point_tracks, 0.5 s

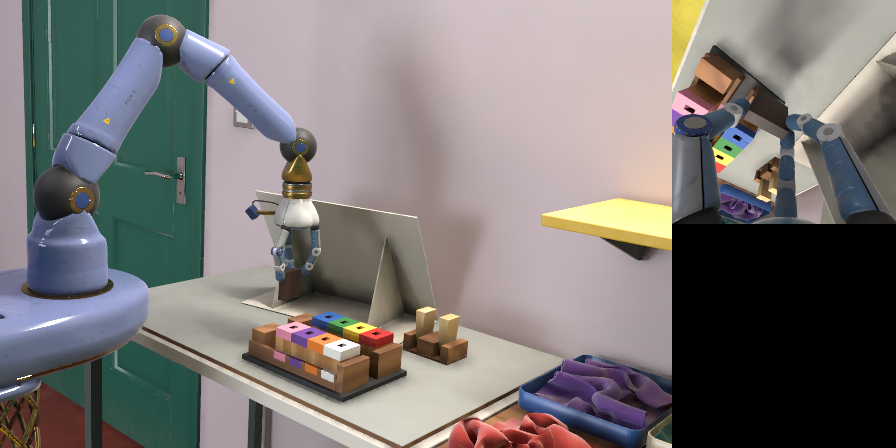R -84 92 1591, -4 98 17, 51 -13 85, 36, tips 0 -51 148, 9 6 148, -10 11 149. Base. Camera 574, 6 -98 -20
0: (295.5, 210.2, 1.571)
1: (286.2, 270.6, 1.568)
2: (301.4, 265.8, 1.615)
3: (0.000, -0.051, 0.148)
4: (0.009, 0.006, 0.148)
5: (-0.010, 0.011, 0.149)
base: (0.000, 0.000, 0.000)

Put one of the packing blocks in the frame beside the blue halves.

0: (324.7, 228.6, 1.522)
1: (316.4, 290.0, 1.526)
2: (330.1, 286.5, 1.557)
3: (0.000, -0.043, 0.147)
4: (0.008, 0.006, 0.148)
5: (-0.005, 0.002, 0.145)
